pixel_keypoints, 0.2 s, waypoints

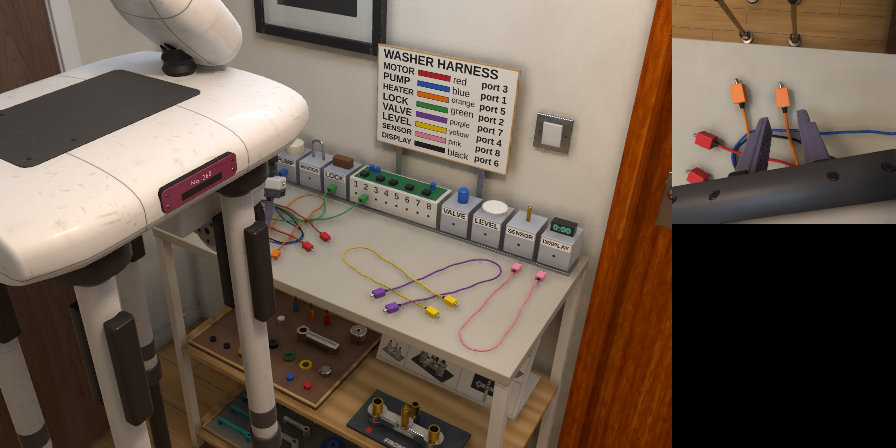R -192 -2 1737, -8 97 21, -96 -14 25, 30. Base. Camera 965, -1 -85 -52

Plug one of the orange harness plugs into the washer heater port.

R426428500432500500414496500 B500500500
